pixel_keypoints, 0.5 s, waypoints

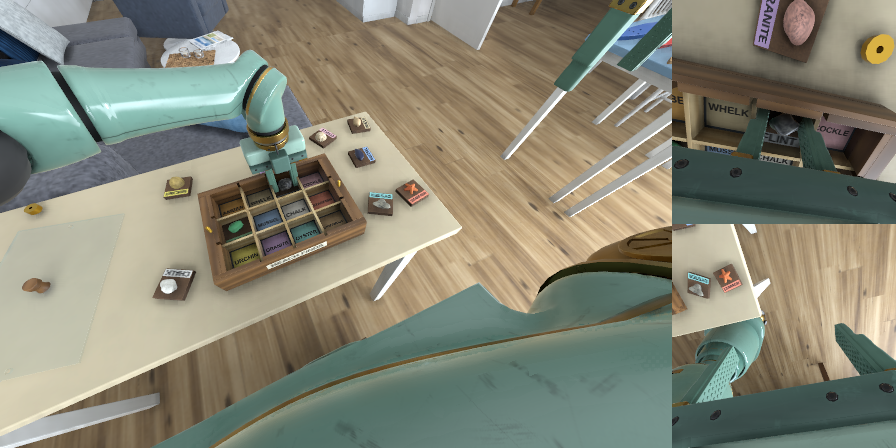R 337 -197 281, 0 50 86, 92 -35 20, 110. L -118 -94 511, -1 50 87, 91 -35 21, 34. Base. Camera 1229, 0 -50 -86

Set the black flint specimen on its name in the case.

R891087501 L434367486460428490434441487 B500500500
